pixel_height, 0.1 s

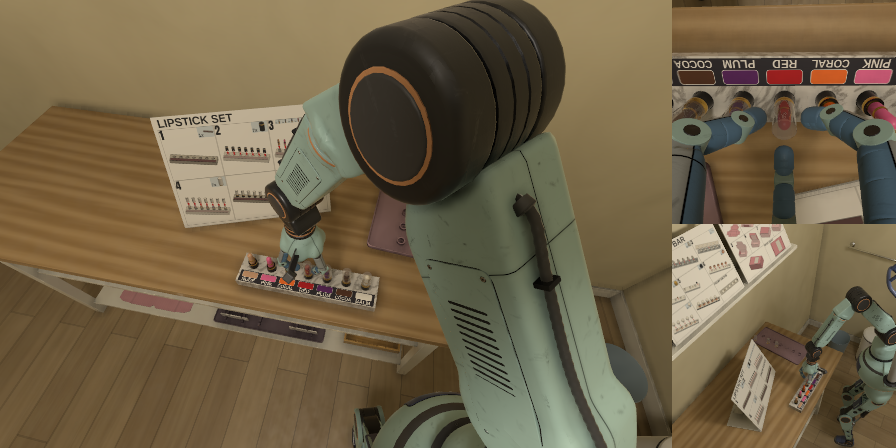R -68 650 329, 0 100 0, -74 0 67, 33, tips 0 -25 146, 21 12 146, -21 12 146. Base. Head -3 56. Camera 746, 0 83 56, 100 0 0

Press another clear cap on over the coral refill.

R305260107500500500501t500500500i501500500m499501500 B500500500
